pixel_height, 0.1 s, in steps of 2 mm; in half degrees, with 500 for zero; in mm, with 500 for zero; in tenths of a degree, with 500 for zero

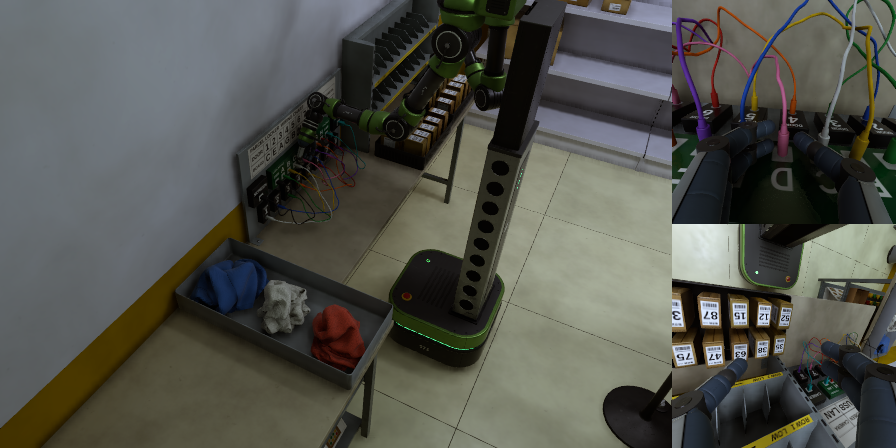R 435 1127 2190, -31 88 -36, -21 -43 -88, 80, tips 0 -49 146, 12 48 147, -12 48 147. L -113 1292 1824, -11 99 6, -48 0 -87, 20, tips 0 19 145, 12 -18 146, -12 -18 147. Base. Camera 1490, 1 67 74, 100 -1 0

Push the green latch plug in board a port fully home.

R435077182t500500500i500500500m500500500 L304158101500500500499t500500500i500500500m500500500 B500500500
